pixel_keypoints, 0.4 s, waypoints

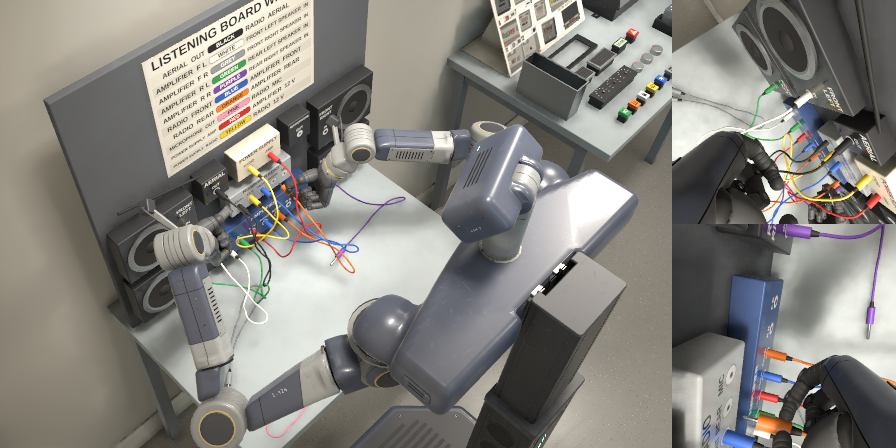R -117 -66 1759, -93 36 9, 25 42 88, 2, tips 17 34 106, 20 56 108, 6 46 62, -10 43 55, -22 42 51. L -216 -10 1481, 50 -50 70, 42 -57 -71, 12, tips 18 -28 106, 18 -67 108, 7 -44 74, -10 -40 66, -21 -39 59. Base. Camera 1571, 2 -62 -79

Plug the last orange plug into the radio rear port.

R494424503446453506448457502t501507496i501491495m500499500r500500500l500500500 L351539500393485501387497499t500500500i500500499m500500500r500500500l500500500 B500500500
